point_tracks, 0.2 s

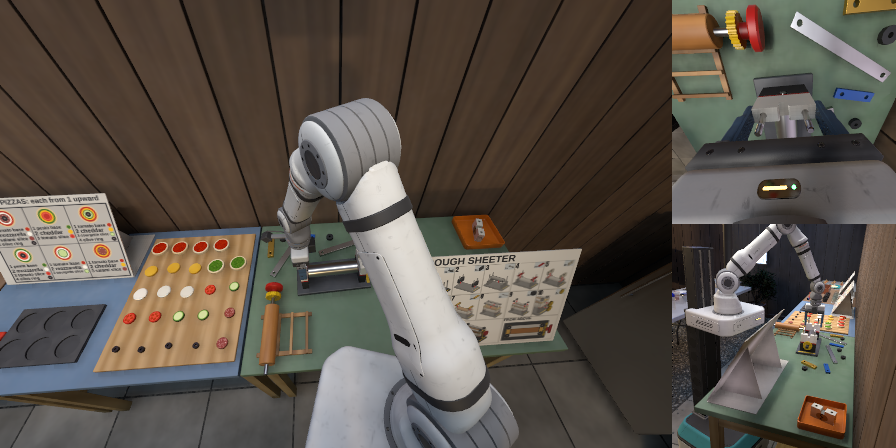R -105 126 816, 0 65 76, -12 -76 64, 83. Base. Camera 810, 0 -65 -76
0: (298.0, 240.1, 0.724)
1: (302.7, 277.0, 0.782)
2: (301.5, 249.3, 0.849)
base: (0.000, 0.000, 0.000)

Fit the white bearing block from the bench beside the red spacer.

0: (298.0, 240.2, 0.724)
1: (302.8, 279.2, 0.778)
2: (301.4, 247.4, 0.854)
